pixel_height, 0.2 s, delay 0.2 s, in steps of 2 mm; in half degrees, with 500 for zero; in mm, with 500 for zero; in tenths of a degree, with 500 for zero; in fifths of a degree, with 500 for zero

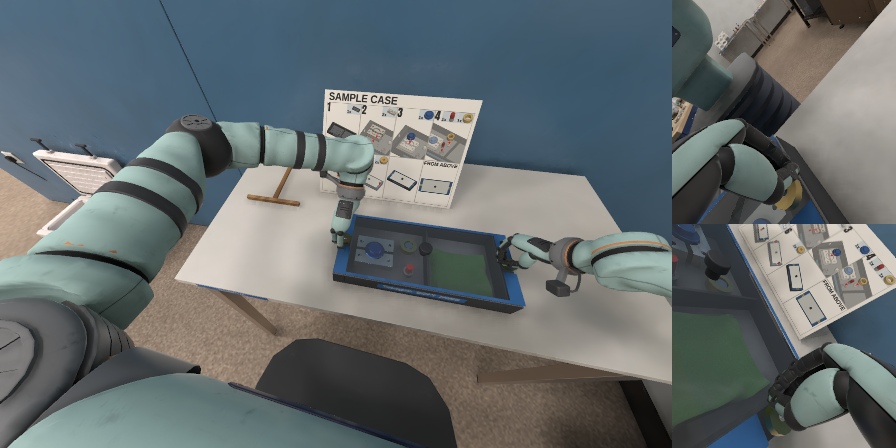R 381 476 236, 1 100 -1, -24 1 97, 0, tips 17 39 100, 19 46 104, 3 51 105. L 0 479 308, 0 100 -1, 25 1 97, 0, tips 19 -42 99, 16 -47 104, 3 -52 105. Base. Head 14 49. Camera 1400, -2 80 59, 100 2 0

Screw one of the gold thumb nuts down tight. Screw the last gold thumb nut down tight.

R506262462500500500552t494462503i499522501m500518500 L340237461500500500553t492541505i502479502m500482500 B500500500
